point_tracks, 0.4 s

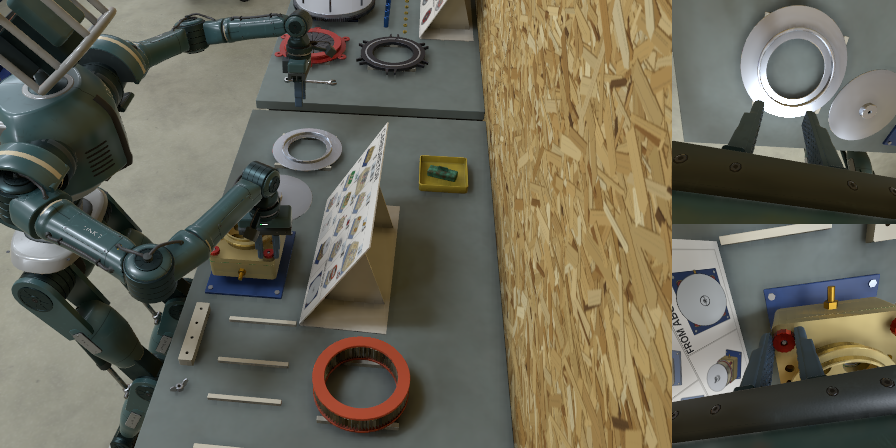R -149 62 1520, 1 73 68, -100 0 1, 24. L -99 -348 1901, -1 84 55, -10 54 -83, 43. Base. Camera 2019, -1 -73 -68
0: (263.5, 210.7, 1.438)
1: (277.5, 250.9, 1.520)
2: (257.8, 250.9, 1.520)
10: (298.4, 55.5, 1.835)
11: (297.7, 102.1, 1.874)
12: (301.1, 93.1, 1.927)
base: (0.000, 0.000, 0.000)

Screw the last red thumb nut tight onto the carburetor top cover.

0: (263.8, 210.7, 1.440)
1: (270.8, 253.1, 1.516)
2: (265.4, 248.3, 1.527)
10: (298.7, 55.7, 1.836)
11: (297.9, 102.2, 1.875)
12: (301.3, 93.3, 1.928)
